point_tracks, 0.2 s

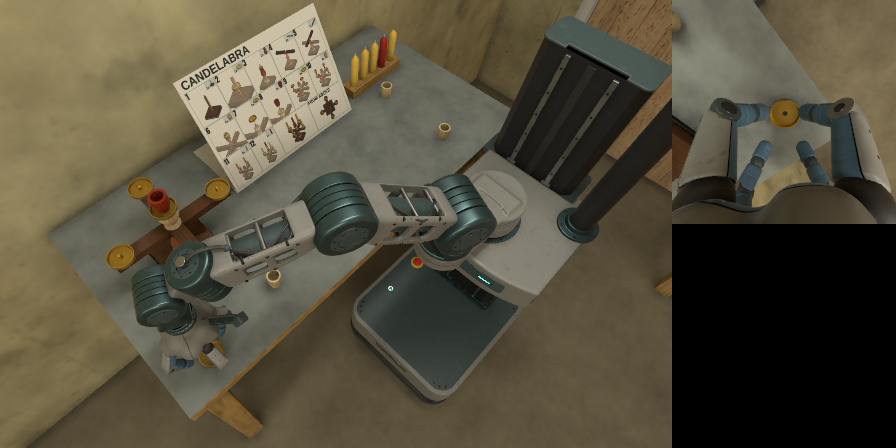R -261 240 875, 0 52 86, -65 65 -39, 58, tips 0 -39 158, 39 0 158, 0 39 158, -38 0 158. Base. Camera 938, 1 -52 -86
0: (185.1, 325.3, 0.772)
1: (217.5, 329.8, 0.891)
2: (187.0, 360.0, 0.860)
3: (0.000, -0.039, 0.158)
4: (0.039, 0.000, 0.158)
5: (0.000, 0.039, 0.158)
6: (-0.038, 0.000, 0.158)
base: (0.000, 0.000, 0.000)

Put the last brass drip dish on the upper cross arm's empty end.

0: (185.6, 328.2, 0.776)
1: (217.3, 332.2, 0.894)
2: (187.1, 362.5, 0.863)
